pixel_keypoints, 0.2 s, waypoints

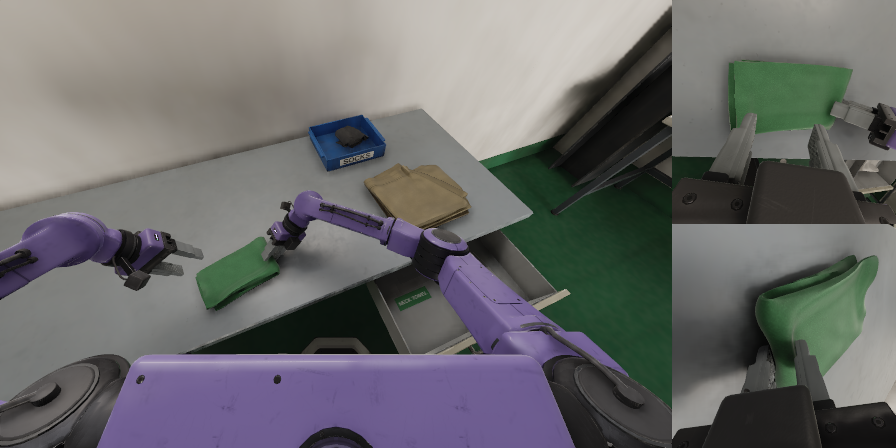R -200 95 684, -61 69 40, -61 -8 -79, 24. L -363 93 546, 32 33 89, 78 -63 -4, 55. Base. Head 0 57. Camera 1455, 0 -54 -84

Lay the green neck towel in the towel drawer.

R454507502438545497428546507 L296538500 B500500500
